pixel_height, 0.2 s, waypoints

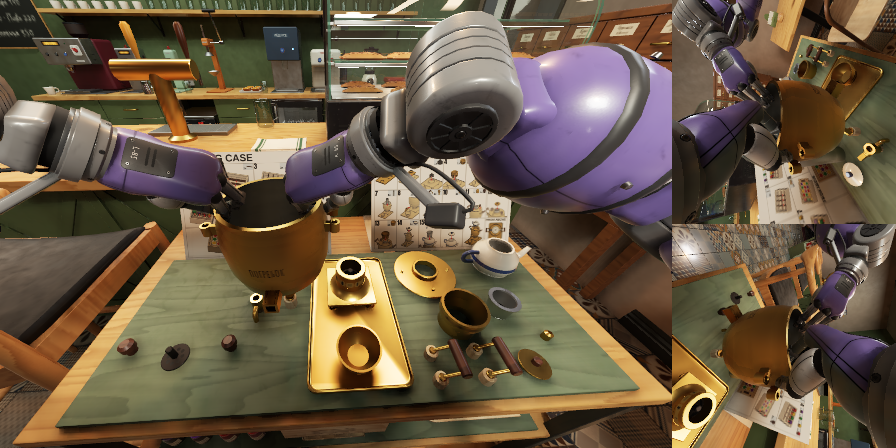R -23 186 286, -2 79 61, -100 1 -4, 0, tips 14 37 123, 22 48 123, 7 52 125, -10 42 56. L -173 185 280, -3 79 61, -100 -1 -5, 0, tips 15 -40 124, 24 -51 125, 7 -55 125, -10 -43 55. Base. Head -8 37. Camera 479, 0 60 80, 100 0 0

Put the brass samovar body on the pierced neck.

R347200294500500501500t508537479i497485491m498479486r500501500 L252202294500501499500t509460475i494521489m498521487r500500500
